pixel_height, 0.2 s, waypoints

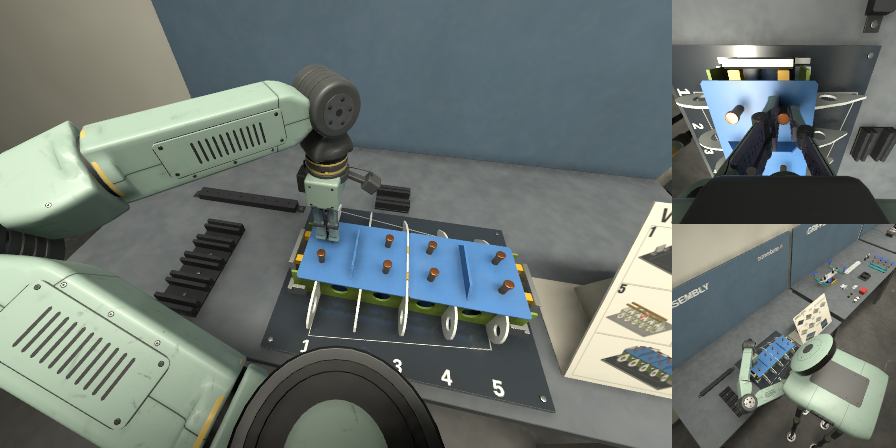R -14 384 327, 0 100 0, 20 0 98, 12. Base. Head 0 49. Camera 481, 0 75 66, 100 0 0

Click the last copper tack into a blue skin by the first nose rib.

R328227097500500500515 B500500500
